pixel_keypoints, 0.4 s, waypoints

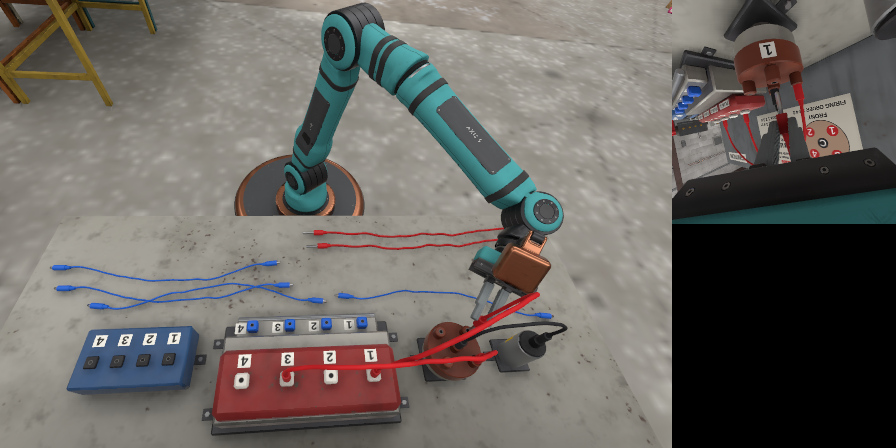R 272 173 585, -51 84 -18, 85 46 -26, 13. Base. Camera 720, 8 -59 -81

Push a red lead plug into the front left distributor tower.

R670556509638634507648642513 B500500500
